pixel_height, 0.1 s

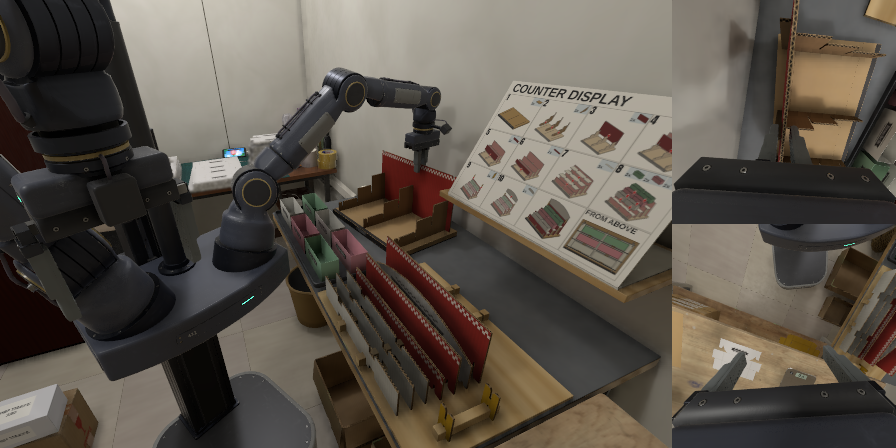R -215 207 288, 0 100 0, 67 0 74, 110. L 268 389 1101, 0 100 0, -86 0 -51, 15. Base. Camera 585, -2 47 88, 100 4 0

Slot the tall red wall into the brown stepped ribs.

R136274378500500500500 L419160221500500500500 B500500500
